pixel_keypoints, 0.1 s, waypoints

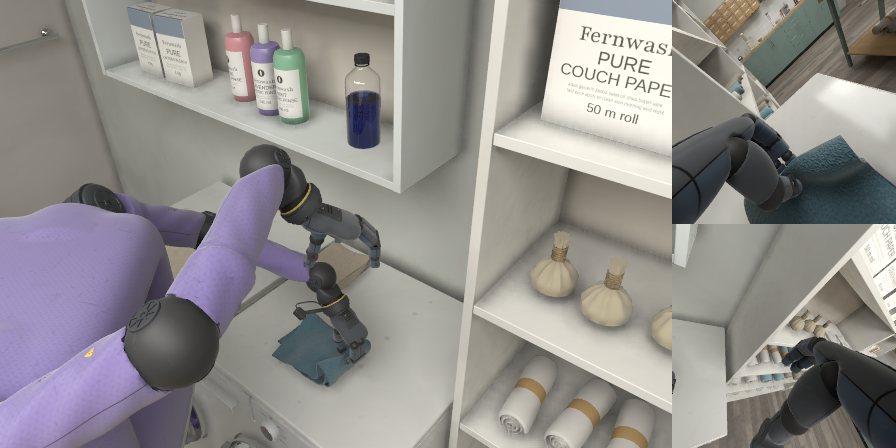R 9 55 891, 5 82 57, 100 -7 1, 83, tips 17 -11 104, 26 92 107, 7 92 107. L 33 310 1308, 5 83 55, -72 -36 60, 5, tips 16 -18 105, 26 -39 106, 7 -39 106. Camera 1062, -5 -82 -57

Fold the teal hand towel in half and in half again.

R501453500473553500537547500 L513649500512702498518708502t504466487i500519486m500511494
